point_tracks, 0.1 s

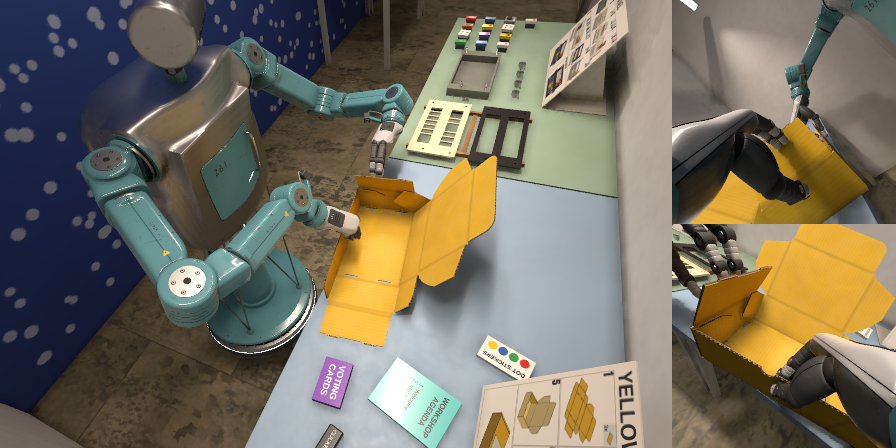R 26 21 984, 9 33 94, 96 21 -17, 0, tips 15 38 124, 21 49 125, 5 51 125. L 113 -137 1021, -8 97 23, 29 -20 94, 66, tips 15 -6 124, 21 -85 126, 3 -87 125. Base. Camera 1590, -11 -65 -75
0: (341.8, 214.7, 0.871)
1: (341.5, 230.3, 0.985)
2: (349.0, 231.9, 0.982)
3: (0.015, 0.038, 0.124)
4: (0.021, 0.049, 0.125)
5: (0.005, 0.051, 0.125)
10: (382.0, 125.4, 0.993)
11: (380.1, 170.6, 1.061)
12: (374.1, 172.9, 0.981)
13: (0.015, -0.006, 0.124)
14: (0.021, -0.085, 0.126)
15: (0.003, -0.087, 0.125)
base: (0.000, 0.000, 0.000)

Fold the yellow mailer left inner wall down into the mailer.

0: (341.8, 216.9, 0.877)
1: (341.1, 232.3, 0.991)
2: (348.6, 234.0, 0.988)
3: (0.019, 0.069, 0.108)
4: (0.018, 0.024, 0.112)
5: (0.004, 0.049, 0.124)
10: (383.4, 131.2, 0.988)
11: (381.4, 176.4, 1.056)
12: (375.5, 179.0, 0.975)
13: (0.015, -0.005, 0.125)
14: (0.021, -0.088, 0.125)
15: (0.004, -0.087, 0.126)
